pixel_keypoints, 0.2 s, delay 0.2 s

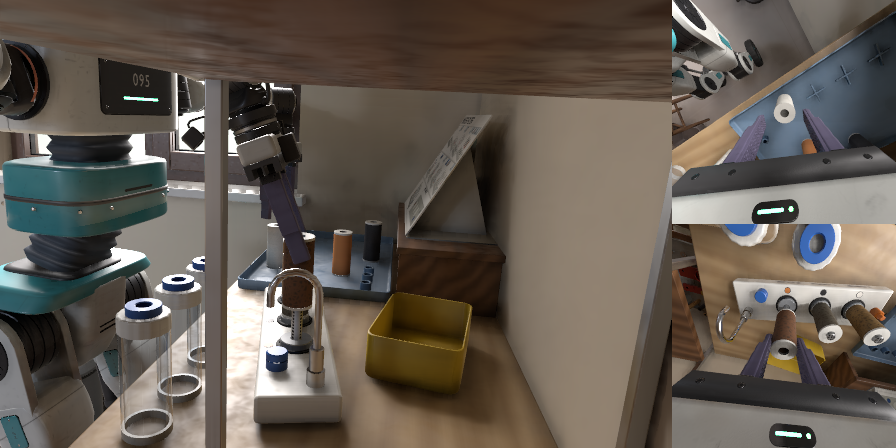R -50 35 718, 33 92 21, -1 -22 98, 43. L -143 -30 1210, -6 98 21, 52 -15 84, 70. Base. Camera 381, 5 -98 -21

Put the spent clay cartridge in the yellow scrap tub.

R436364484465492489466480482 L442406500 B500500500
